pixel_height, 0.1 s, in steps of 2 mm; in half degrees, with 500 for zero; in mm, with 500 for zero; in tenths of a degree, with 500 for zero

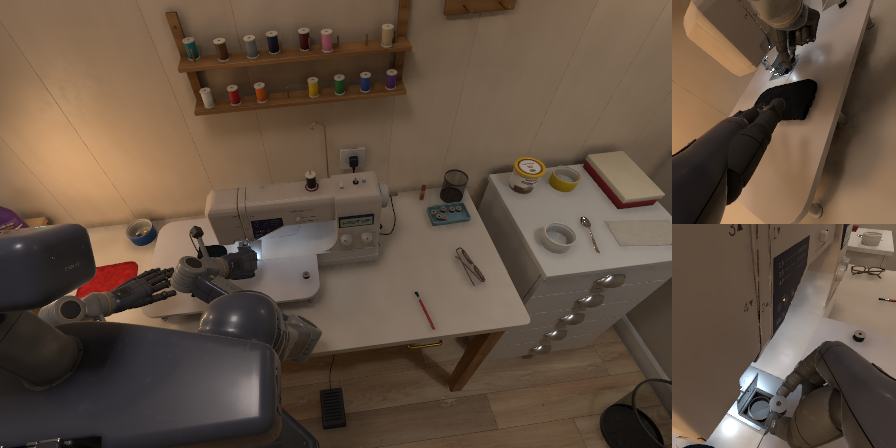R -302 904 625, -16 82 55, 97 2 25, 7, tips 15 31 124, 15 62 125, 7 45 64, -10 42 58, -22 41 52. L -527 907 476, 5 99 15, -61 15 -78, 29, tips 56 -104 74, 27 -144 97, 4 -153 101, -18 -145 98, -40 -123 85. Base. Camera 1749, -3 77 64, 100 4 0

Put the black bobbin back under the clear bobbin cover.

R244258422500500500493t501506499i501494498m500500500r500500500l500500500 L155306421500500500499t500500500i500501501m500500500r500500500l500500500 B500500500
